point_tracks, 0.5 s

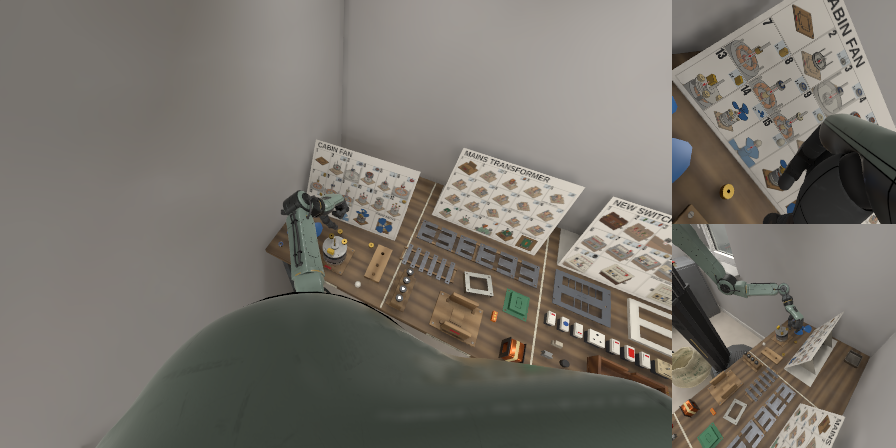R 5 -13 1043, 36 61 70, 39 -78 48, 16, tips 19 32 148, 20 81 150, 8 52 90, -13 49 80. Base. Head -17 57. Camera 1001, 0 -54 -84
0: (323.8, 198.1, 0.959)
1: (334.4, 223.4, 1.034)
2: (338.1, 216.0, 1.051)
3: (0.019, 0.032, 0.148)
4: (0.020, 0.081, 0.150)
5: (0.008, 0.052, 0.090)
6: (-0.013, 0.049, 0.080)
base: (0.000, 0.000, 0.000)
head: (-0.302, 1.001)

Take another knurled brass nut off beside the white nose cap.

0: (325.7, 202.4, 0.939)
1: (327.9, 229.8, 1.014)
2: (335.7, 225.5, 1.024)
3: (0.019, 0.033, 0.148)
4: (0.020, 0.080, 0.150)
5: (0.007, 0.052, 0.090)
6: (-0.013, 0.048, 0.080)
